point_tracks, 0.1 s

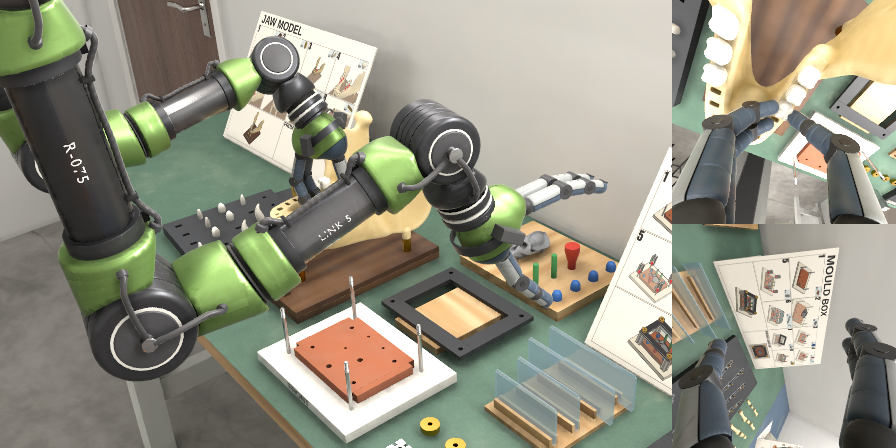R 268 20 1026, 85 18 50, 32 -92 -21, 126, tips 0 -75 146, 12 74 147, -12 74 147. L -14 -33 1398, 10 86 49, 85 18 -49, 11, tips 0 12 145, 12 -14 145, -12 -18 146. Base. Camera 809, -10 -87 -49
0: (485.6, 221.9, 0.966)
1: (540.9, 296.7, 1.042)
2: (587.6, 182.0, 1.011)
3: (0.000, -0.075, 0.146)
4: (0.012, 0.074, 0.147)
5: (-0.012, 0.074, 0.147)
10: (317.9, 133.8, 1.338)
11: (334.3, 204.3, 1.390)
12: (317.7, 200.9, 1.405)
13: (0.000, 0.012, 0.145)
14: (0.012, -0.014, 0.145)
15: (-0.012, -0.018, 0.146)
base: (0.000, 0.000, 0.000)

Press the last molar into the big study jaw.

0: (485.6, 221.6, 0.967)
1: (540.9, 296.5, 1.042)
2: (587.6, 181.8, 1.011)
10: (317.6, 133.6, 1.340)
11: (334.6, 204.3, 1.390)
12: (316.3, 200.5, 1.407)
13: (0.000, 0.015, 0.146)
14: (0.012, -0.016, 0.145)
15: (-0.012, -0.021, 0.146)
